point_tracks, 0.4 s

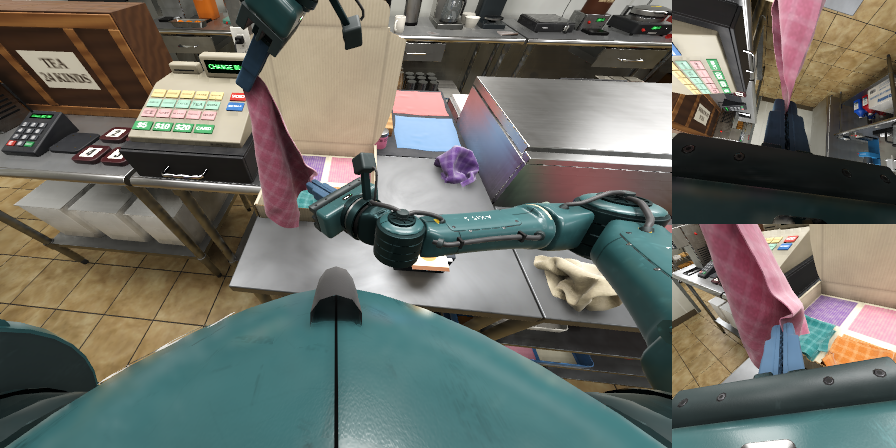R -42 -72 441, -60 -44 66, 78 -50 37, 2. L -127 -209 321, -64 42 65, -10 79 -61, 2. Base. Head 0 52. Camera 496, 0 -62 -79
0: (353.9, 211.4, 0.362)
1: (309.1, 188.9, 0.437)
2: (318.1, 184.0, 0.445)
10: (288.2, -15.4, 0.243)
11: (243.6, 80.5, 0.314)
12: (248.8, 74.5, 0.328)
base: (0.000, 0.000, 0.000)
head: (0.001, 0.908)

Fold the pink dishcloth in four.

0: (375.8, 199.0, 0.360)
1: (319.5, 188.4, 0.429)
2: (326.2, 182.8, 0.438)
10: (273.4, -21.5, 0.234)
11: (238.3, 83.8, 0.309)
12: (243.3, 78.1, 0.322)
head: (-0.002, 0.906)
